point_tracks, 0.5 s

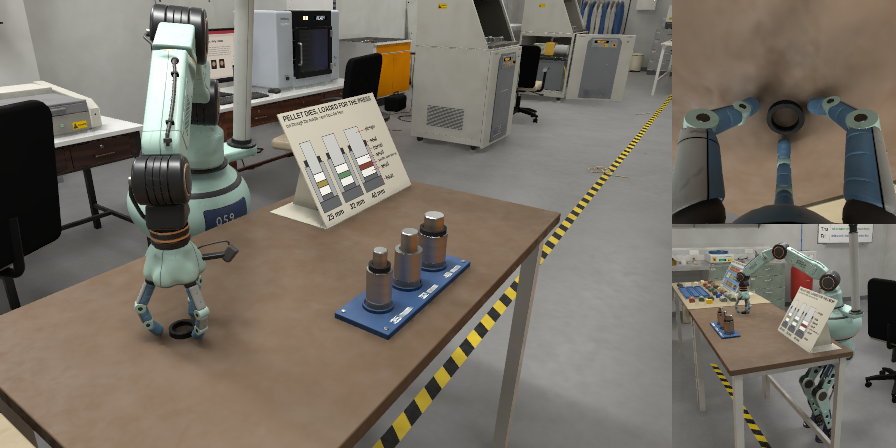R -258 165 871, 0 92 40, -19 39 -90, 63, tips 0 -39 146, 34 19 146, -34 20 146. Base. Camera 511, 0 -92 -39
0: (172.8, 257.7, 0.824)
1: (192.5, 308.1, 0.908)
2: (170.2, 335.7, 0.834)
3: (0.000, -0.039, 0.146)
4: (0.034, 0.019, 0.146)
5: (-0.034, 0.020, 0.146)
base: (0.000, 0.000, 0.000)

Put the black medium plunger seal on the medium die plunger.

0: (172.9, 258.7, 0.825)
1: (191.5, 310.5, 0.905)
2: (171.7, 334.9, 0.839)
3: (0.000, -0.034, 0.146)
4: (0.030, 0.017, 0.146)
5: (-0.030, 0.018, 0.146)
